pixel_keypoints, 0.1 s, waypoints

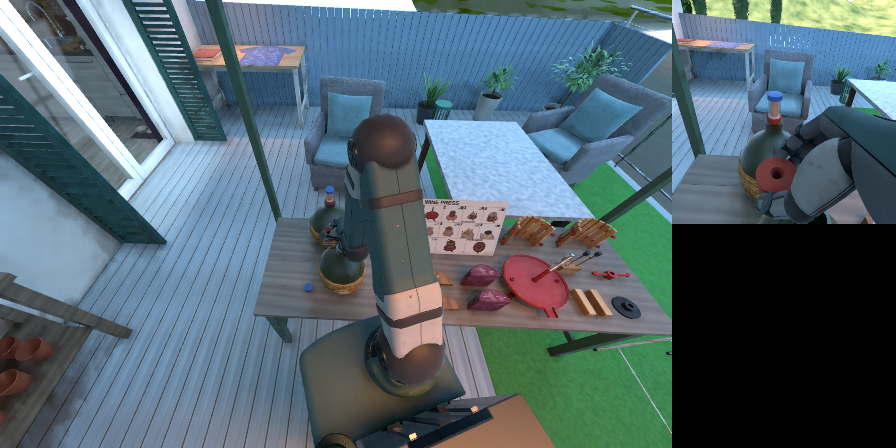R -26 33 882, -55 28 79, 37 -76 53, 35, tips 14 19 124, 21 70 125, 4 69 126. Base. Head -17 52. Camera 1804, 0 -62 -78

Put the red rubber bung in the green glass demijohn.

R521504524499521531504509520t500507499i500493499m500499499 B500500500 E505500
